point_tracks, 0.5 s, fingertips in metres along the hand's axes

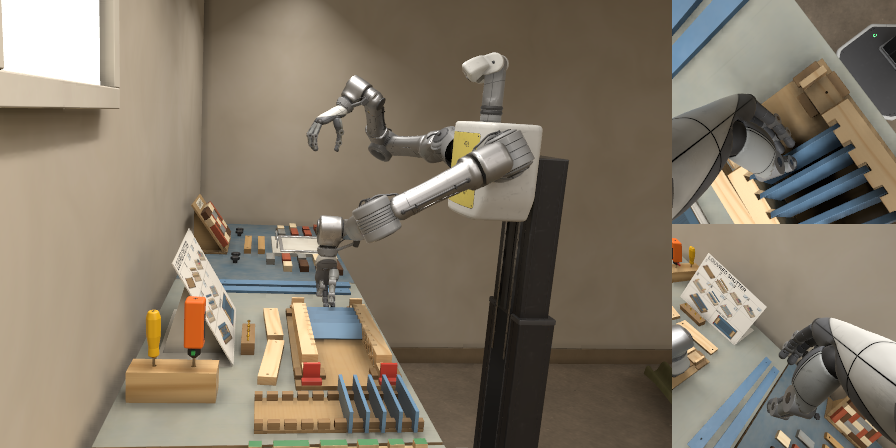R -33 -265 1988, -6 98 18, -94 0 -34, 62, tips 12 12 134, 25 90 136, 6 89 136, -11 90 131. L -17 244 1785, 3 86 -51, 17 -51 -84, 12, tips 16 -36 135, 26 -64 136, 6 -64 135, -11 -47 60. Base. Camera 1475, 6 -98 -18
0: (327.4, 110.8, 1.967)
1: (336.4, 146.7, 2.002)
2: (314.1, 145.6, 1.974)
3 thumb: (0.012, 0.012, 0.134)
4 index: (0.025, 0.090, 0.136)
5 middle: (0.006, 0.089, 0.136)
6 ring: (-0.011, 0.090, 0.131)
10: (328.6, 267.1, 1.847)
11: (330.3, 299.8, 1.772)
12: (328.6, 303.9, 1.799)
13 thumb: (0.016, -0.036, 0.135)
14 index: (0.026, -0.064, 0.136)
15 middle: (0.006, -0.064, 0.135)
16 ring: (-0.011, -0.047, 0.060)
base: (0.000, 0.000, 0.000)

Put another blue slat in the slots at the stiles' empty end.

0: (327.5, 110.8, 1.967)
1: (336.5, 146.7, 2.002)
2: (314.1, 145.6, 1.974)
10: (326.6, 259.4, 1.791)
11: (332.8, 293.9, 1.722)
12: (328.9, 298.4, 1.756)
13 thumb: (0.015, -0.033, 0.134)
14 index: (0.026, -0.069, 0.136)
15 middle: (0.006, -0.069, 0.135)
16 ring: (-0.011, -0.044, 0.070)
